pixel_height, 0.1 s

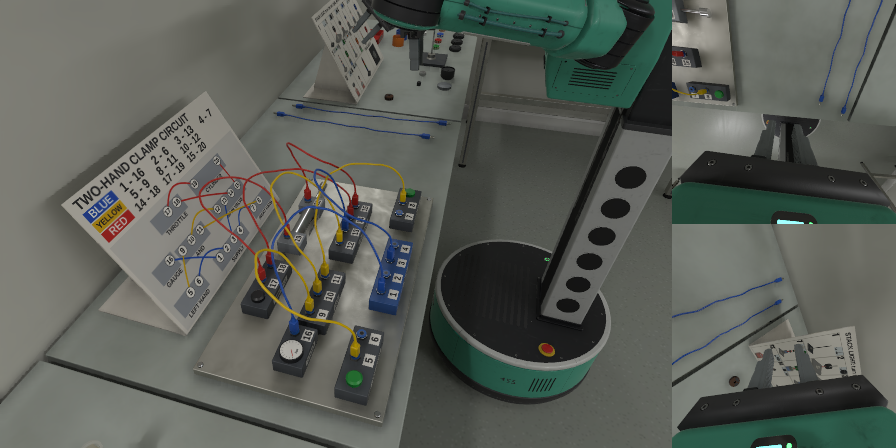R 71 440 1376, -59 77 25, -66 -63 41, 31. L 189 410 1077, 10 99 -3, 36 -1 93, 25. Base. Camera 684, 0 65 76, 100 1 0

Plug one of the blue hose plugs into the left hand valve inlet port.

R354033246513487497500 L417070250497499490500
